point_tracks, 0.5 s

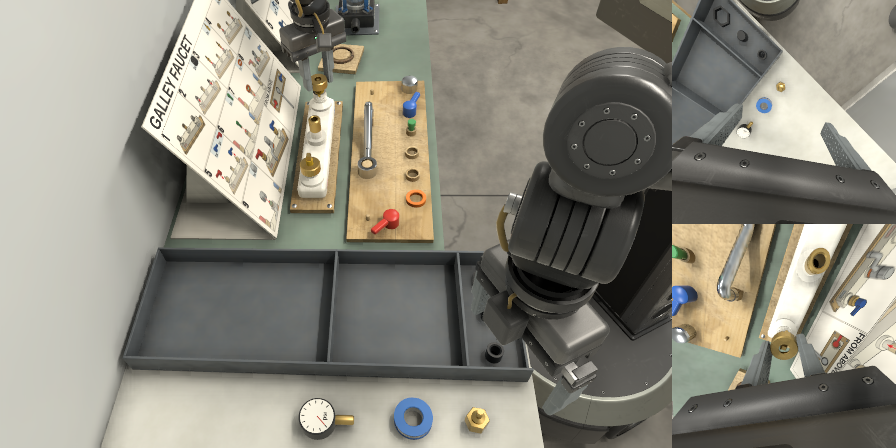R -35 -281 1062, 7 62 78, -86 43 -27, 35. L 182 127 551, 7 62 78, 42 69 -58, 110. Camera 761, -7 -62 -78
0: (310.6, 22.3, 0.968)
1: (329.4, 73.2, 1.069)
2: (304.6, 83.4, 1.054)
10: (543.2, 285.9, 0.457)
11: (558.6, 405.9, 0.513)
12: (478.6, 298.8, 0.589)

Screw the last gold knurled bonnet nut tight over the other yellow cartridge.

0: (311.2, 27.8, 0.977)
1: (328.4, 78.3, 1.077)
2: (306.5, 87.4, 1.064)
10: (543.4, 286.3, 0.457)
11: (558.8, 406.2, 0.513)
12: (478.6, 299.1, 0.588)
